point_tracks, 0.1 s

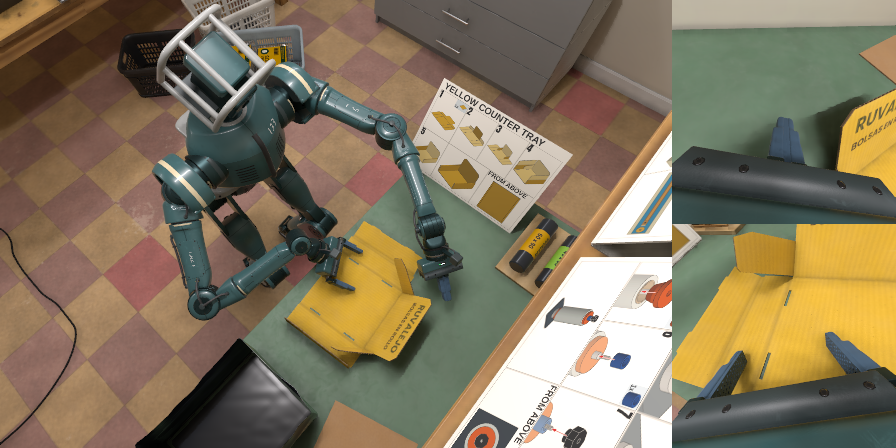R 55 136 1285, 77 41 49, -21 88 -42, 110. L 309 201 1192, 27 93 26, -95 30 -10, 0. Base. Camera 2038, -4 -43 -90
0: (322.2, 253.1, 1.226)
1: (357.4, 248.5, 1.312)
2: (349.1, 288.6, 1.258)
10: (436.7, 255.7, 1.161)
11: (442.2, 295.9, 1.191)
12: (448.8, 293.6, 1.193)
base: (0.000, 0.000, 0.000)

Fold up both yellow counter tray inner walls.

0: (322.7, 254.2, 1.233)
1: (357.0, 250.3, 1.322)
2: (348.5, 289.9, 1.266)
10: (435.4, 257.4, 1.171)
11: (440.8, 297.2, 1.201)
12: (447.5, 294.9, 1.203)
